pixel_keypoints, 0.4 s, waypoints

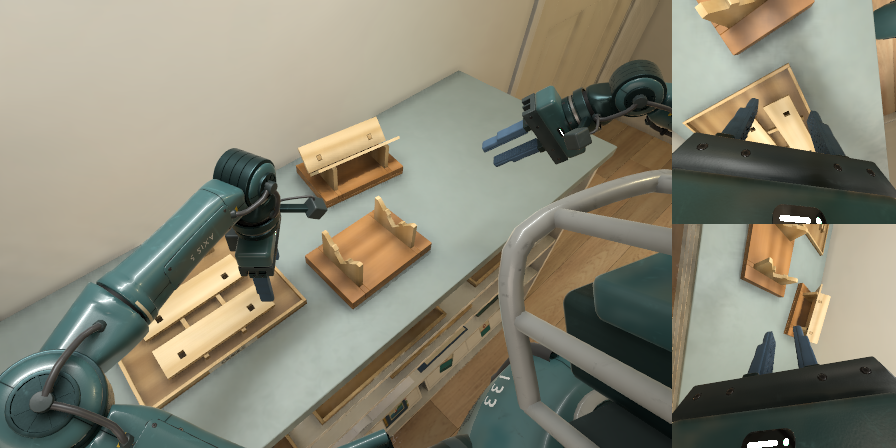R 270 -122 734, -69 31 65, -67 -60 -43, 26. L -106 79 695, 3 66 75, -1 75 -66, 69. Base. Camera 672, -3 -66 -75

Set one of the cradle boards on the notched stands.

R731342501 L371540481399642487382578480 B500500500
